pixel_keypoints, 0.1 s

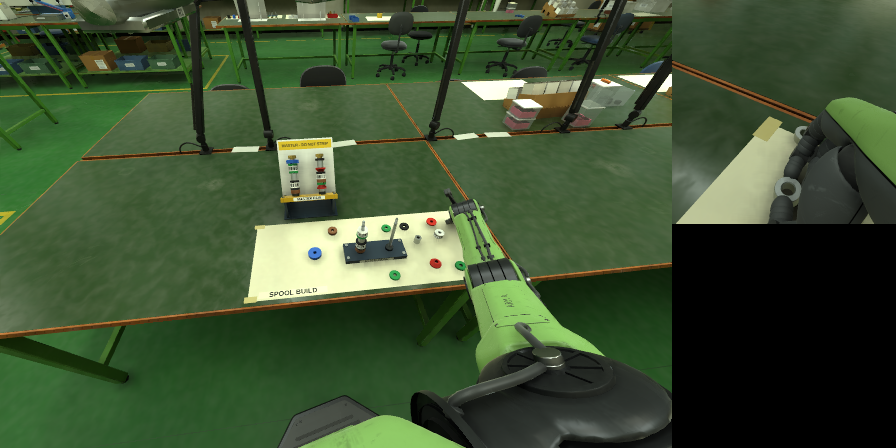R 439 -11 901, -13 29 95, 96 -21 19, 8, tips 18 30 106, 18 62 107, 6 43 71, -10 40 64. Base. Head -18 48. Camera 663, 0 -67 -74

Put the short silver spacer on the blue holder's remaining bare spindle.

R639472479615490483620489480t501508497i502490496m500500497r500500498 E501499
